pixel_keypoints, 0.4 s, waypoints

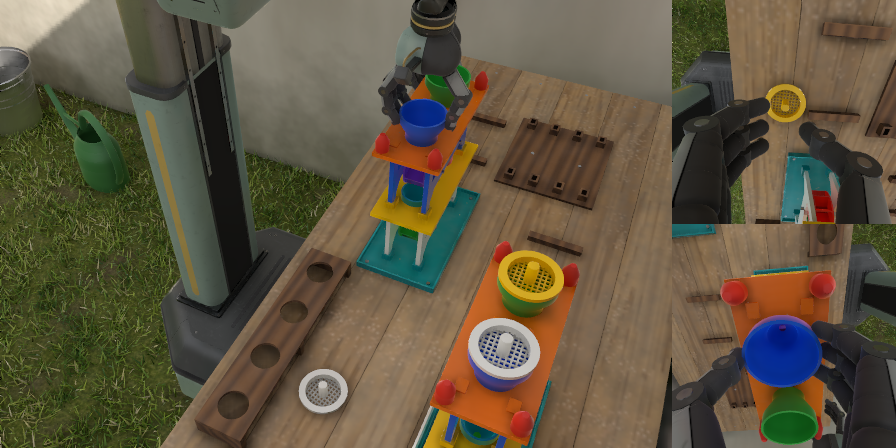R 133 -171 1025, 1 69 72, -90 -32 31, 68, tips 0 -45 145, 23 34 146, 0 41 147, -23 33 147. L 201 -294 1390, 1 68 73, 90 32 -31, 29, tips 0 24 145, 23 -22 147, 0 -22 147, -23 -22 146. Base. Camera 943, -1 -69 -72

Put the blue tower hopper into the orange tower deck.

R592232501614348500558323501t500499500i500502500m500502500r500502501 L598251514600328515582320513t500500500i500500500m500500500r500500500 B500500500
